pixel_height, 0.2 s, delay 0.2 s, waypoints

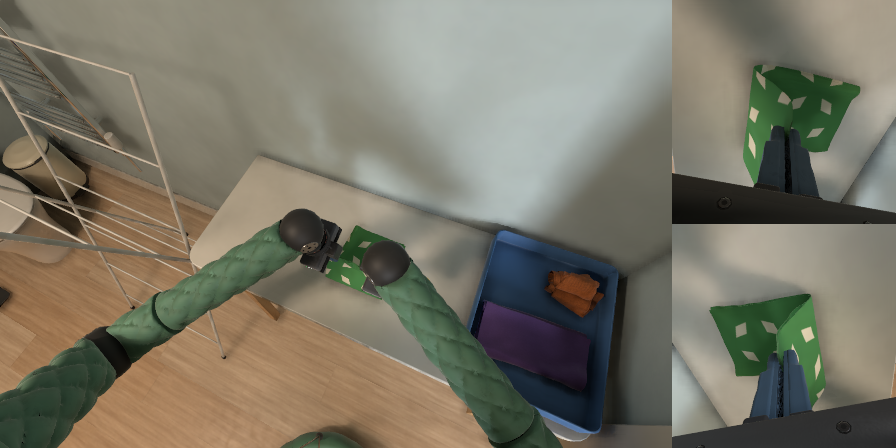R 36 809 307, -3 96 27, -41 24 -88, 2. L -71 810 360, 23 96 15, 42 -24 88, 2. Base. Camera 953, -7 87 49, 100 8 0

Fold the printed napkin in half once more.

R385263134493500503498 L338246133492500504498 B500500500
